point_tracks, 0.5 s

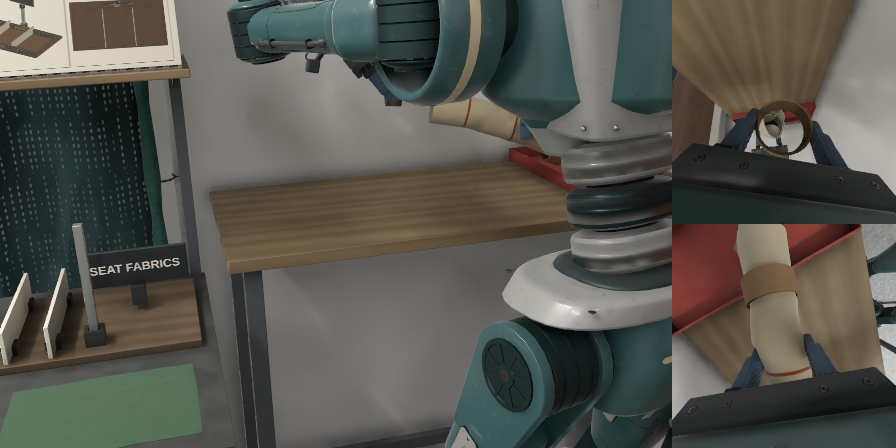R 357 -181 1416, 5 95 32, 0 32 -95, 52. L 103 -257 1389, 62 63 46, -2 -58 81, 69. Base. Camera 427, -4 -94 -33
0: (522.6, 65.2, 1.378)
1: (516.3, 125.1, 1.450)
2: (525.1, 132.4, 1.382)
10: (350.6, 39.3, 1.334)
11: (387.9, 76.9, 1.425)
12: (391.5, 97.2, 1.353)
base: (0.000, 0.000, 0.000)

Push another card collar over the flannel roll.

0: (522.7, 63.3, 1.376)
1: (517.0, 123.8, 1.444)
2: (524.7, 130.1, 1.385)
10: (354.6, 42.6, 1.338)
11: (394.3, 77.6, 1.426)
12: (397.6, 98.1, 1.358)
